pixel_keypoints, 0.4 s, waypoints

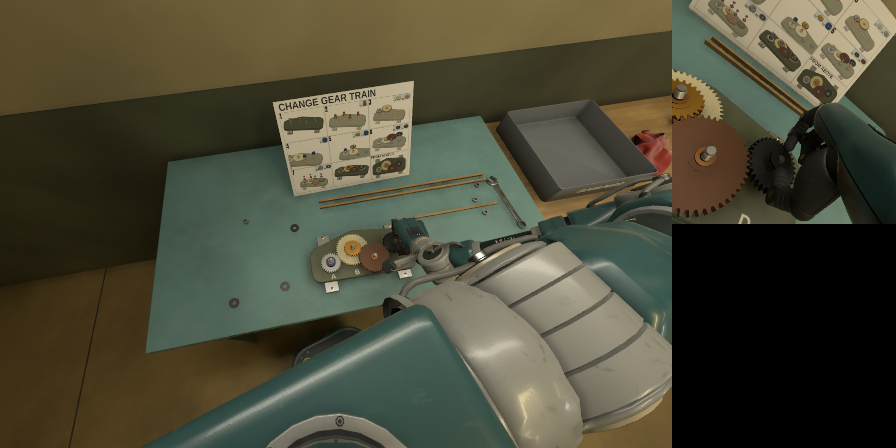R 177 47 757, -3 30 95, -19 -94 29, 11, tips 18 28 107, 18 64 108, 6 44 65, -10 42 57, -22 42 52. Base. Camera 1615, 0 -45 -90

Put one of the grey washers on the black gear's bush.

R570503504559526505558516501t500503498i501496498m500500500r500500500l500500500 B500500500
